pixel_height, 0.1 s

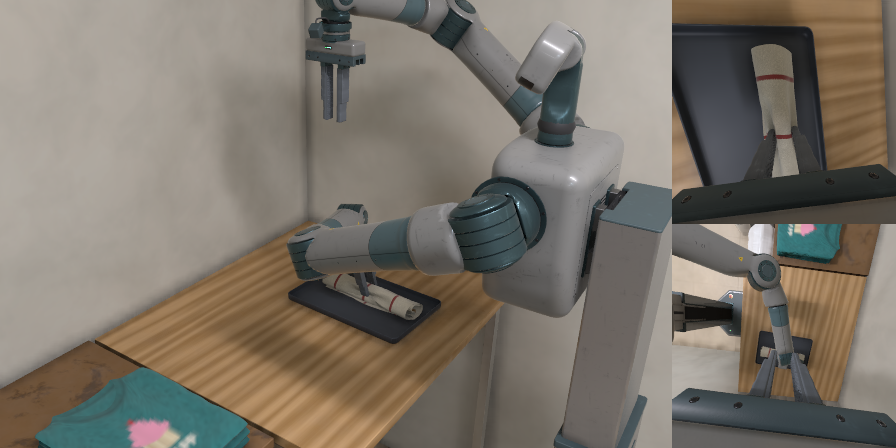R -2 402 1469, -1 100 0, -80 0 60, 26. L 94 943 1638, 20 94 26, 60 -33 73, 29. Base. Camera 985, 0 42 91, 100 0 0

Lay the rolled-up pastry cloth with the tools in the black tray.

R334114583500500500500 L367287040506500494498 B500500500
